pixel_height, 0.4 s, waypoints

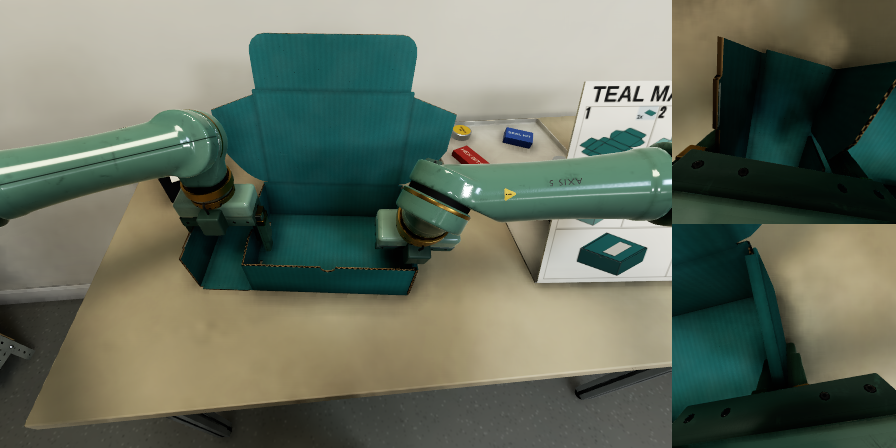R 114 437 311, 1 94 33, 100 1 -3, 9. L -174 438 324, 4 100 0, 100 -4 -3, 100. Base. Head 0 50. Camera 455, 0 77 64, 100 0 0

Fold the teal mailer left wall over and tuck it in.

R400251007502500500498 L237243013500500500501 B500500500
